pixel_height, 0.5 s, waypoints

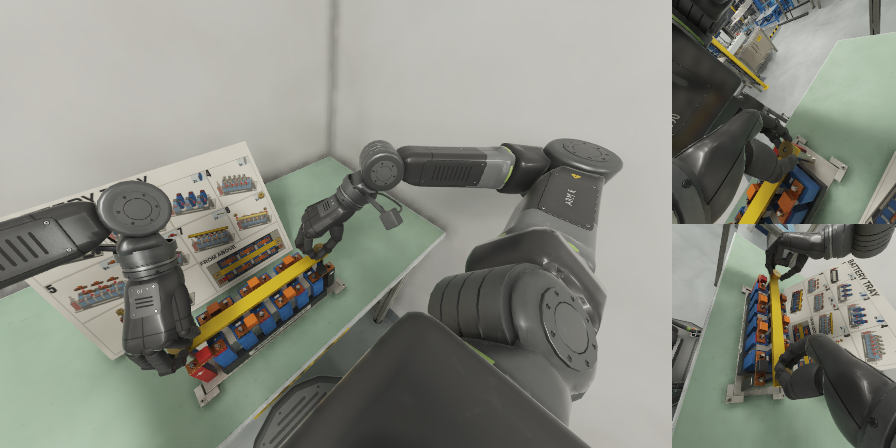R -12 409 289, 0 100 -1, -96 0 -26, 0, tips 27 54 115, 24 60 124, 6 69 125, -11 43 56, -22 42 51. L -238 408 104, 1 100 0, -22 0 97, 19, tips 20 -33 123, 25 -68 126, 4 -66 125, -10 -43 56, -22 -42 50. Base. Head -42 45. Camera 530, 3 74 67, 100 -4 0

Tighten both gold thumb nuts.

R319247122501499500502t491480508i501504500m501496498r501497504l501499503 L175339122500501501486t488470485i496524491m502516492r500501501l501501502 B500500500 E501500
